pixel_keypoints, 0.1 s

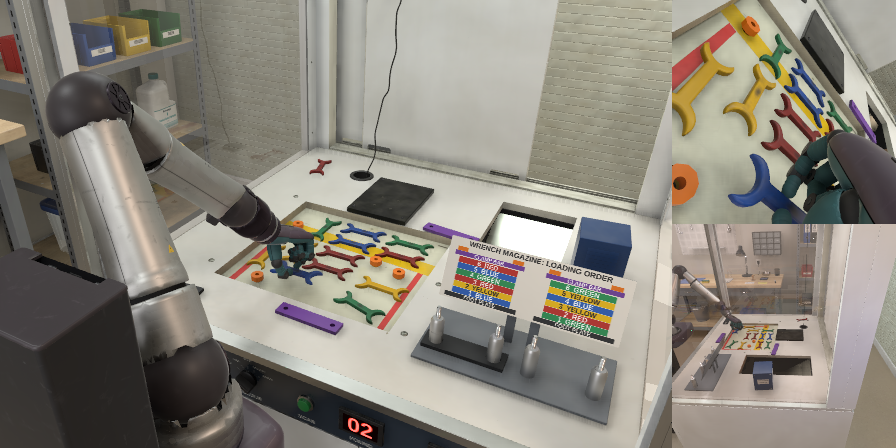R -83 104 1210, 23 90 37, 54 -43 72, 3, tips 18 34 106, 19 59 107, 6 45 64, -10 43 56, -22 42 51. Base. Camera 693, 1 -87 -49

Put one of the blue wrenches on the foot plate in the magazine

R450495490463577492467571489t500503498i501497498m500499499r500500500l500500500 B500500500
